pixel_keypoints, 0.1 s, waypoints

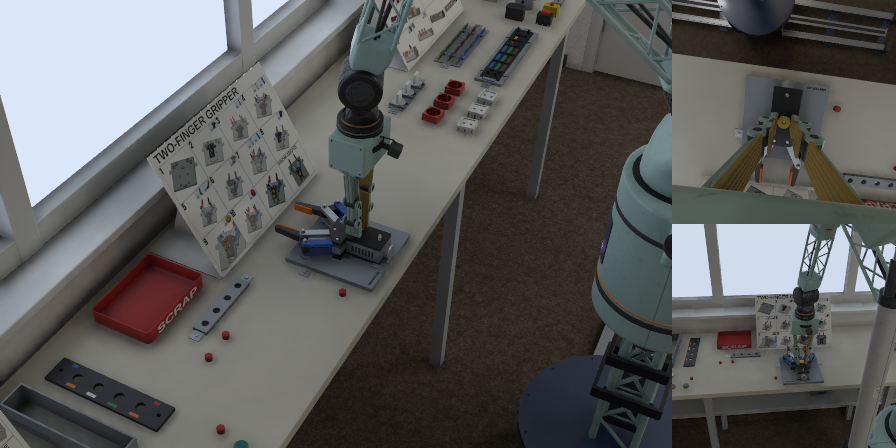R 46 -6 1884, 0 76 65, -47 57 -67, 25. Base. Camera 2105, 0 -76 -65

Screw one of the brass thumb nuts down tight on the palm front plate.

R522426500527490496515498505 B500500500
